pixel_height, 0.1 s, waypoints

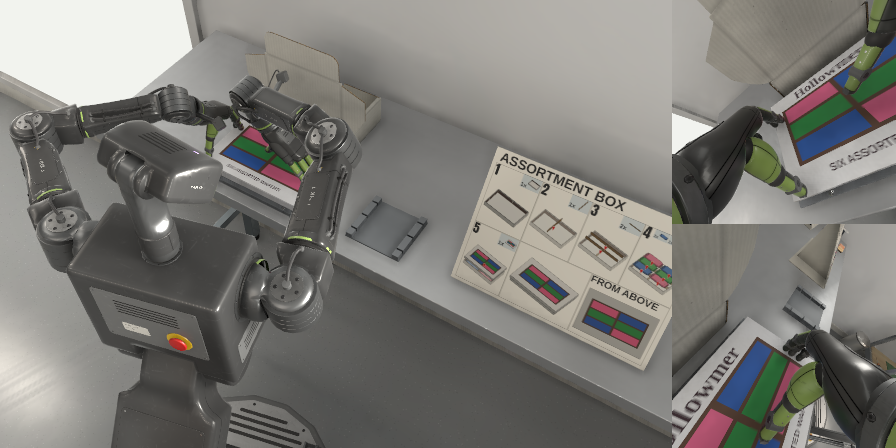R -134 1266 1250, -3 99 15, 85 11 -52, 96, tips 13 -31 114, 21 97 125, 5 96 127, -11 92 122, -28 105 102. L -315 1272 1344, 1 100 3, -53 4 -85, 96, tips 15 13 123, 24 -106 124, 6 -107 125, -10 -41 66, -22 -39 59. Base. Camera 1329, -3 76 64, 100 3 0

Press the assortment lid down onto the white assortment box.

R290156103501500501500t500500500i500500500m499501499r500500500l500500500 L215131099500499501499t501500500i500499499m500500500r500500500l500500500 B500500500
